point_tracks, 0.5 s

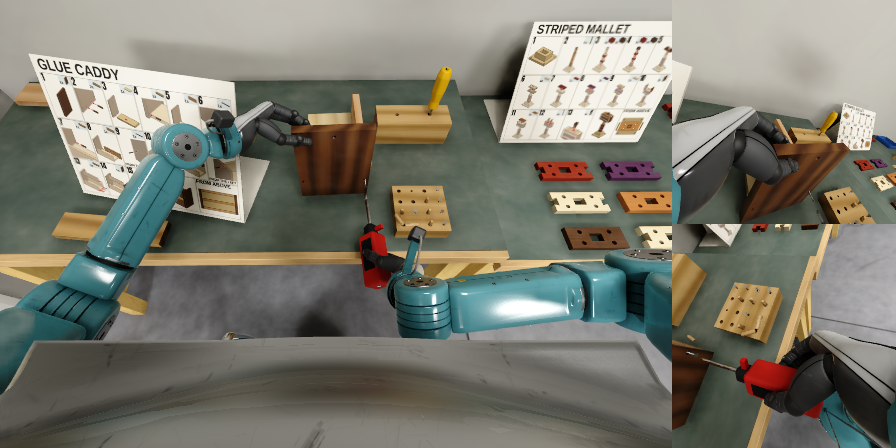R 84 65 587, -56 -28 78, 74 26 62, 36, tips 15 20 124, 21 71 126, 4 71 125. L -57 -171 563, 90 23 38, 0 86 -51, 11, tips 15 -33 124, 20 -59 125, 4 -60 125. Base. Head 0 62. Camera 1409, 0 -47 -88
0: (424.4, 281.6, 0.493)
1: (367.4, 252.7, 0.570)
2: (385.5, 258.0, 0.604)
3: (0.015, 0.020, 0.124)
4: (0.021, 0.071, 0.126)
5: (0.004, 0.071, 0.125)
10: (242.1, 111.0, 0.517)
11: (305.1, 140.2, 0.555)
12: (305.9, 128.7, 0.571)
13: (0.015, -0.033, 0.124)
14: (0.020, -0.059, 0.125)
15: (0.004, -0.060, 0.125)
base: (0.000, 0.000, 0.000)
head: (-0.001, 1.081)

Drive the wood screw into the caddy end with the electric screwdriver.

0: (423.3, 277.7, 0.495)
1: (369.8, 249.7, 0.577)
2: (383.0, 253.9, 0.602)
3: (0.019, 0.051, 0.114)
4: (0.020, 0.049, 0.119)
5: (0.005, 0.058, 0.120)
10: (242.9, 112.3, 0.521)
11: (305.4, 139.2, 0.562)
12: (306.0, 131.9, 0.572)
13: (0.022, -0.077, 0.098)
14: (0.018, -0.031, 0.111)
15: (0.005, -0.045, 0.118)
